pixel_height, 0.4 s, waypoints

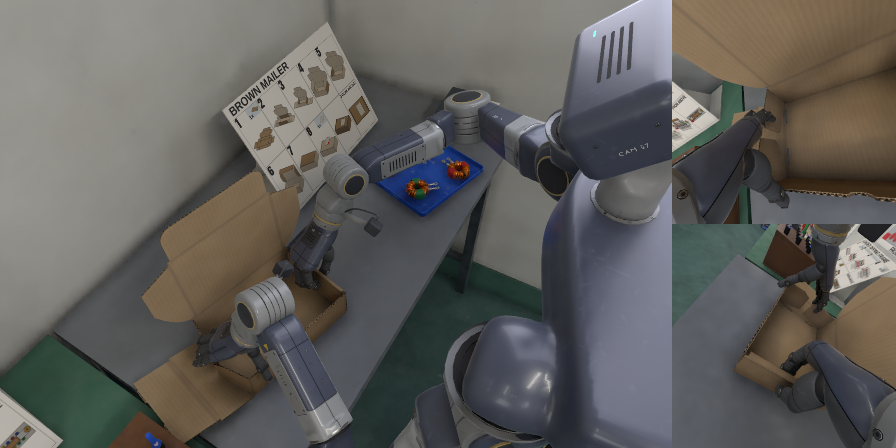R -85 874 613, 5 100 3, -75 6 -66, 3, tips 14 40 123, 21 57 123, 8 58 123, -11 43 56, -22 41 50. L -206 865 432, 17 98 -11, 93 -20 -31, 96, tips -8 -2 122, 22 -130 107, 4 -130 108, -12 -130 104, -31 -125 84. Base. Camera 922, -4 75 66, 100 6 0

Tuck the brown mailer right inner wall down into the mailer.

R319282037500500500497t504525488i499490497m498490496r500500501l501499501 L250359055501498501500t502495502i494498498m503506503r500500500l500500500 B500500500
